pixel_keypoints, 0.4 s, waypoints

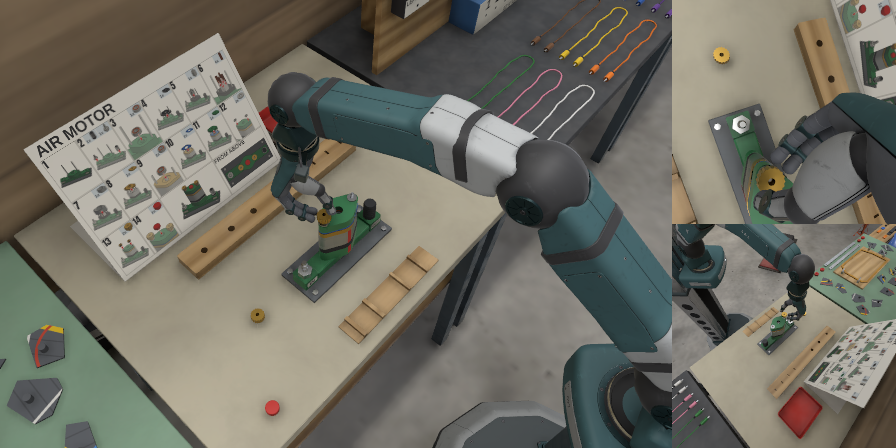R -29 -22 981, 59 58 57, -78 19 60, 28, tips 15 25 125, 21 68 125, 5 69 125. Base. Camera 964, 0 -58 -82

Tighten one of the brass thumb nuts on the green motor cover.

R449468454492470507478499486t500500500i500500500m500500500 B500500500
